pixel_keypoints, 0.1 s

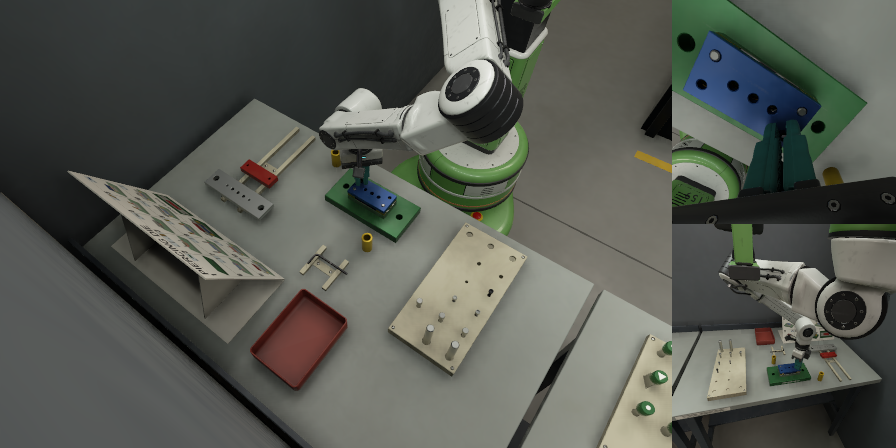R 63 -114 1152, 6 53 84, -99 14 -1, 8. Base. Camera 993, -6 -53 -85

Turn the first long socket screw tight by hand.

R523382501528431499520428504 B500500500
